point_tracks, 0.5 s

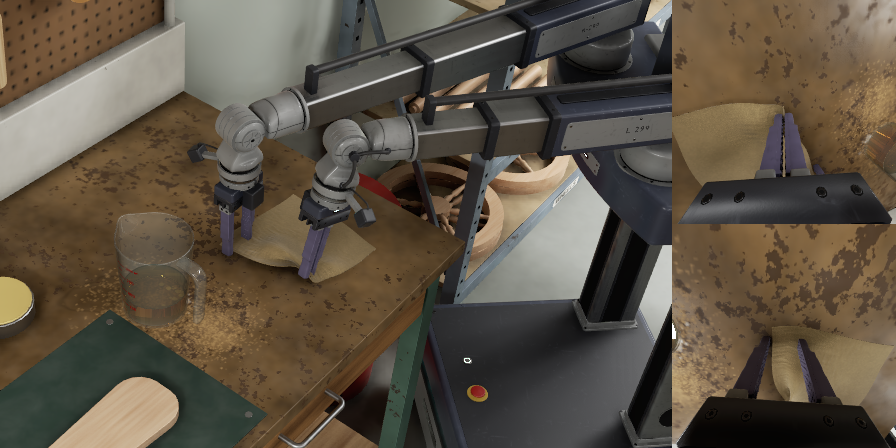R -167 27 1895, -8 74 67, 57 -52 64, 40. L -47 74 1847, -26 83 49, -65 22 -73, 2. Camera 1287, 9 -75 -65
0: (237.8, 185.1, 1.814)
1: (224.9, 248.5, 1.875)
2: (247.3, 229.7, 1.914)
10: (325.6, 207.1, 1.788)
11: (302.1, 269.8, 1.839)
12: (311.2, 266.4, 1.855)

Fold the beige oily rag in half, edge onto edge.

0: (239.8, 183.0, 1.820)
1: (230.9, 243.1, 1.887)
2: (245.6, 230.7, 1.913)
10: (325.0, 207.8, 1.788)
11: (302.2, 270.3, 1.839)
12: (310.3, 267.3, 1.854)
